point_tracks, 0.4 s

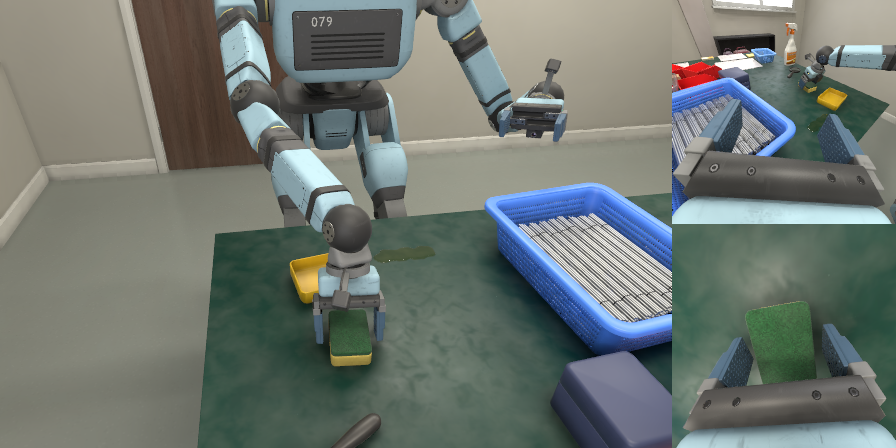R 21 176 760, 2 97 23, -100 3 -6, 86. L 396 -196 944, -50 54 -68, -85 -18 49, 94. Camera 604, 1 -82 -57
0: (346.9, 259.9, 0.733)
1: (379.9, 328.0, 0.763)
2: (315.8, 331.1, 0.757)
10: (540.1, 105.6, 1.025)
11: (499.9, 125.4, 0.972)
12: (558.9, 129.7, 0.916)

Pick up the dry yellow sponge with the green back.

0: (347.1, 261.4, 0.734)
1: (368.2, 330.2, 0.762)
2: (327.7, 331.9, 0.759)
10: (540.2, 105.6, 1.025)
11: (499.9, 125.4, 0.972)
12: (559.0, 129.6, 0.916)
